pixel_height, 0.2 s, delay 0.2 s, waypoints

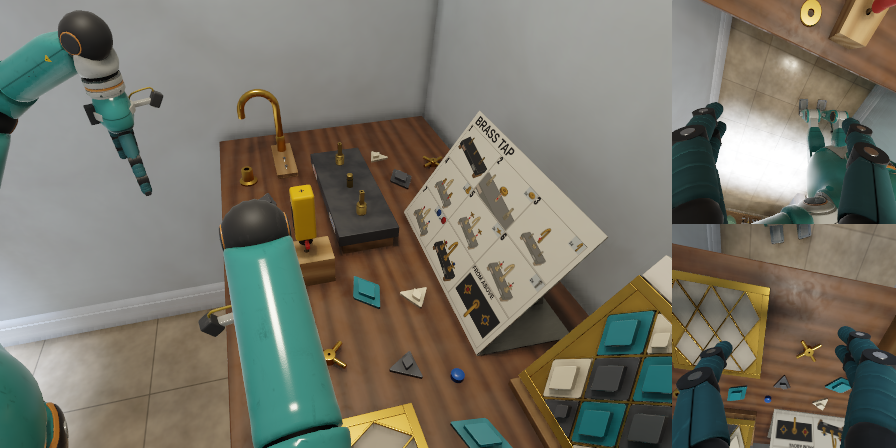R -90 530 329, 0 100 0, -43 0 90, 118, tips 0 -68 147, 12 67 148, -12 67 148. L -383 432 673, 0 100 0, 53 0 -85, 126, tips 0 75 145, 12 -74 147, -12 -74 147. Base. Camera 692, -1 65 76, 100 2 0

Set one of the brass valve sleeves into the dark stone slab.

R336391162500514500492t500505499i500495499m500495499 L135166260
